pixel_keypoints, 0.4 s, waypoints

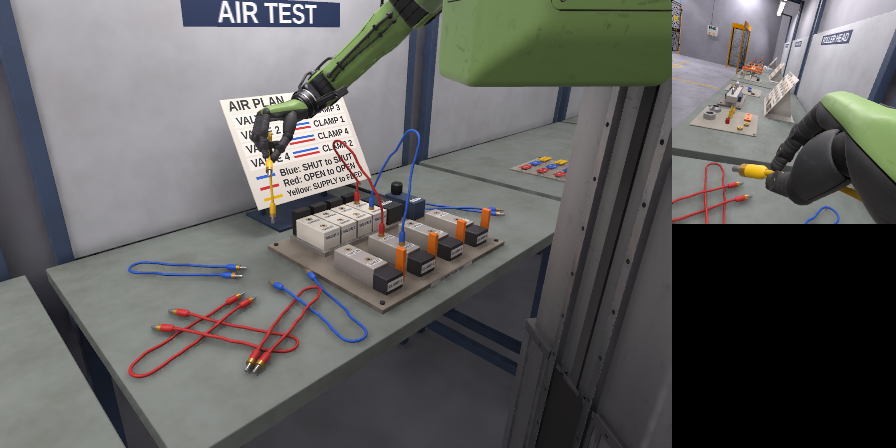R -135 -144 938, -17 97 -16, -82 -23 -52, 0, tips 19 40 124, 21 57 126, 6 32 90, -10 39 107. Base. Camera 1361, 0 -92 -39

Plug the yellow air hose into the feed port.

R445297489434381494426375491t501501500i500497499m500501502r500498498 B500500500
